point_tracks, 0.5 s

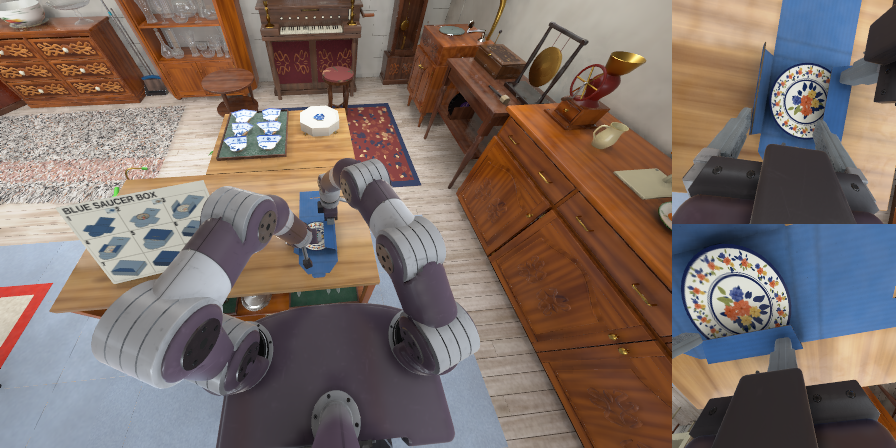R -22 -11 914, 0 55 83, -8 -83 55, 0. L -113 57 836, -3 14 99, 100 -6 4, 90. Base. Camera 799, 0 -55 -83
0: (329.0, 201.6, 0.814)
1: (329.7, 222.3, 0.908)
2: (329.4, 218.2, 0.919)
10: (300.7, 235.7, 0.717)
11: (319.4, 237.3, 0.838)
12: (289.7, 239.3, 0.834)
base: (0.000, 0.000, 0.000)

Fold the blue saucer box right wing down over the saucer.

0: (329.1, 201.7, 0.814)
1: (329.8, 222.4, 0.909)
2: (329.4, 218.3, 0.920)
10: (309.9, 236.4, 0.724)
11: (327.1, 237.9, 0.845)
12: (297.8, 239.8, 0.841)
